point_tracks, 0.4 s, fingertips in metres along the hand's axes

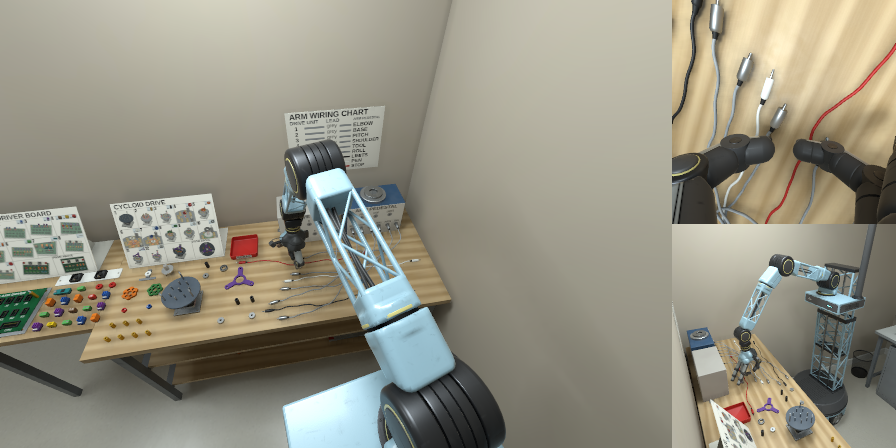R -180 165 1242, -5 80 59, -46 -55 70, 17, tips 0 -21 158, 30 122 159, 0 19 160, -30 125 157. Base. Camera 1074, 0 -70 -71
0: (292.6, 239.6, 1.171)
1: (295.3, 263.5, 1.229)
2: (292.2, 258.1, 1.255)
3 thumb: (0.000, -0.021, 0.158)
4 index: (0.030, 0.122, 0.159)
5 middle: (0.000, 0.019, 0.160)
6 ring: (-0.030, 0.125, 0.157)
base: (0.000, 0.000, 0.000)

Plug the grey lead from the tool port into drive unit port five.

0: (293.2, 239.0, 1.171)
1: (297.8, 261.3, 1.238)
2: (292.5, 256.8, 1.258)
3 thumb: (0.000, -0.022, 0.158)
4 index: (0.030, 0.125, 0.156)
